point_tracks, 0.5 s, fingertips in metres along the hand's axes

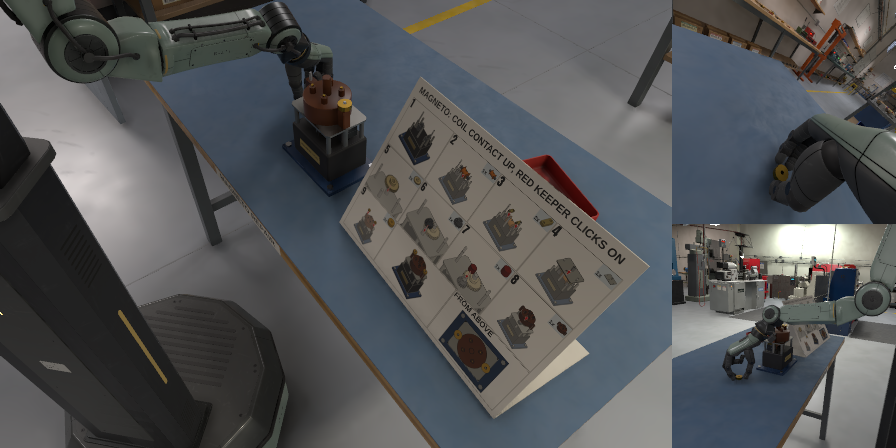R -66 -301 1182, 2 63 77, 43 -70 57, 26, tips 20 33 148, 31 78 150, 8 79 150, -14 48 80. Base. Camera 738, -2 -64 -77
0: (302.9, 45.0, 1.089)
1: (301.7, 97.8, 1.169)
2: (311.0, 86.5, 1.195)
3 thumb: (0.020, 0.033, 0.148)
4 index: (0.031, 0.078, 0.150)
5 middle: (0.008, 0.079, 0.150)
6 ring: (-0.014, 0.048, 0.080)
base: (0.000, 0.000, 0.000)

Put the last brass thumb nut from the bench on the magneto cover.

0: (302.9, 45.0, 1.089)
1: (302.5, 96.7, 1.171)
2: (310.1, 87.5, 1.193)
3 thumb: (0.019, 0.035, 0.148)
4 index: (0.031, 0.070, 0.150)
5 middle: (0.008, 0.077, 0.150)
